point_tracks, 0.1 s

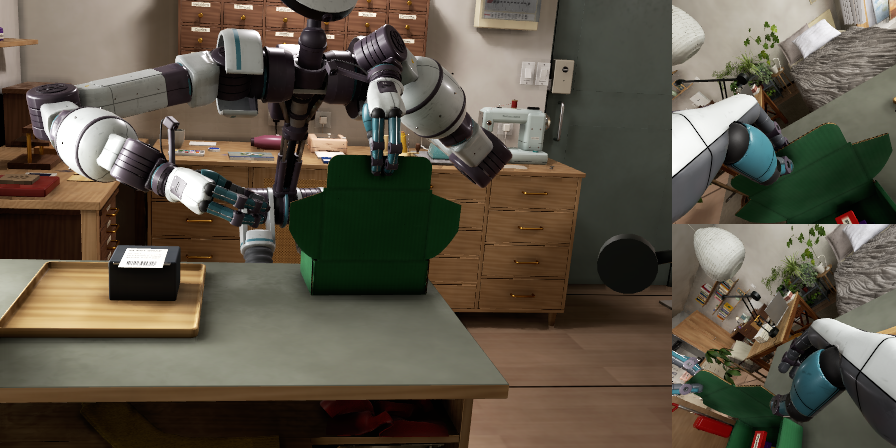R -146 -36 1421, 93 26 27, 17 34 -92, 38, tips 21 28 154, 29 87 154, 6 87 154. L 82 -110 1437, -3 99 11, -19 -11 98, 0, tips 22 -49 153, 30 -66 155, 6 -67 153. Base. Camera 1361, 6 -97 -24
0: (192.2, 186.3, 1.388)
1: (254.6, 198.8, 1.448)
2: (257.1, 208.9, 1.394)
3: (0.021, 0.028, 0.154)
4: (0.029, 0.087, 0.154)
5: (0.006, 0.087, 0.154)
10: (381.3, 99.0, 1.424)
11: (377.6, 163.8, 1.447)
12: (380.2, 164.2, 1.427)
13: (0.022, -0.049, 0.153)
14: (0.030, -0.066, 0.155)
15: (0.006, -0.067, 0.153)
base: (0.000, 0.000, 0.000)

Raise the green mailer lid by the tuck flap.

0: (192.3, 186.1, 1.388)
1: (254.7, 198.6, 1.448)
2: (257.2, 208.7, 1.394)
10: (379.4, 99.1, 1.437)
11: (377.2, 163.7, 1.450)
12: (379.8, 163.2, 1.431)
13: (0.026, -0.082, 0.136)
14: (0.028, -0.041, 0.143)
15: (0.007, -0.057, 0.148)
